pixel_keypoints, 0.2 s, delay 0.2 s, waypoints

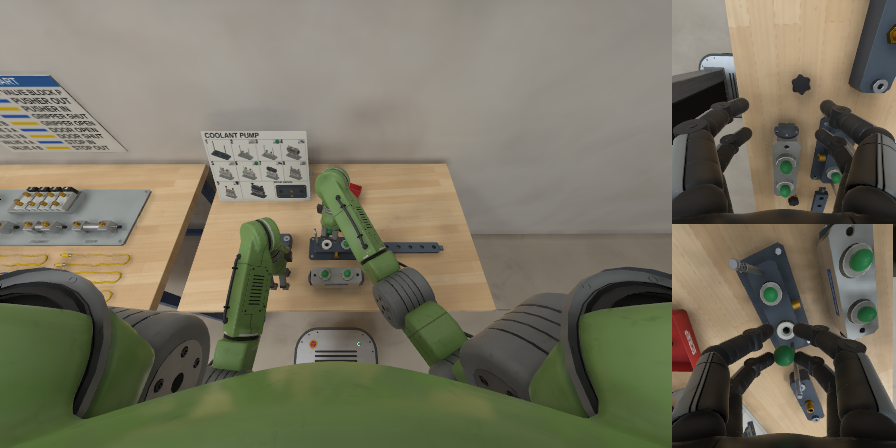R -6 27 784, 1 51 86, -34 81 -47, 19, tips 18 -17 147, 18 17 146, -18 18 147, -18 -19 147. L -174 154 731, 0 50 87, 0 -87 50, 74, tips 19 45 147, 18 -45 147, -18 -45 146, -18 45 147. Base. Head 0 60. Camera 851, 0 -50 -87

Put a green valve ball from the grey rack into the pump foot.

R496491535498508534493525529t500500500i500500500m500490497r500510496 L438549500448546503445592496t500500500i500500500m500500501r500500500 B500500500 E500500
